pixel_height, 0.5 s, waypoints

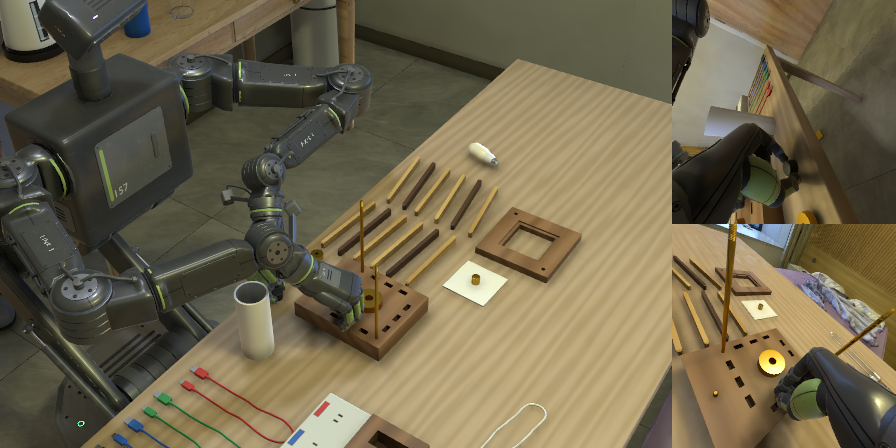R -19 1077 1064, 4 98 20, 99 -1 -14, 0, tips 14 42 123, 19 50 125, 4 48 123, -12 49 120, -28 53 109. L -141 1111 1149, 41 88 -22, 47 0 88, 10, tips 22 -30 123, 15 -66 124, 7 -45 63, -10 -43 56, -22 -42 51. Base. Camera 1128, -2 64 77, 100 3 0

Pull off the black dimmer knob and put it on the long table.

R340308051501500501500t504519492i500488495m500497499r500503502l500500500 L278286027500500500518t493513501i500492502m500501511r500502507l501502506 B500500500
